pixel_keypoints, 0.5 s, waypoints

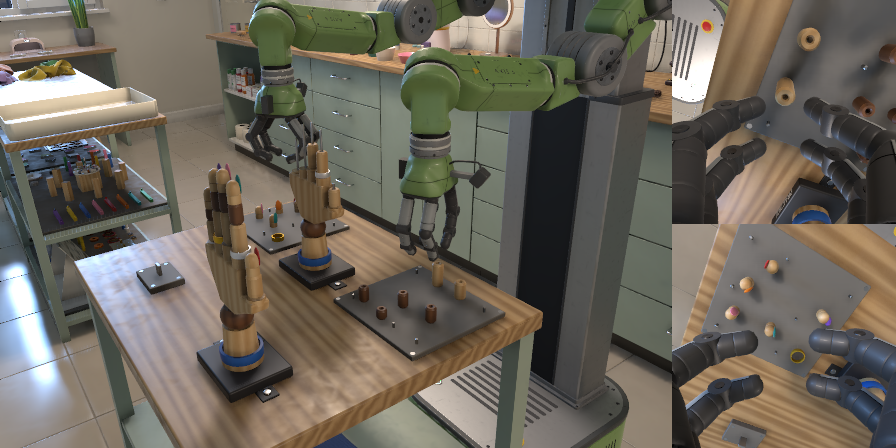R -100 -124 1153, 4 91 41, 89 14 -42, 33, tips 18 -24 131, 18 24 130, -18 24 130, -18 -24 130. L 146 31 930, 5 91 41, -56 36 -74, 27, tips 19 22 147, 18 -22 146, -18 -22 146, -18 22 146. Base. Camera 1269, -5 -91 -40

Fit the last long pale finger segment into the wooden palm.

R443312500437402500460406500t500499500i500500500m500500500r500500500 L590438510583553510595536507t500497500i500502500m500502500r500498500 B500500500
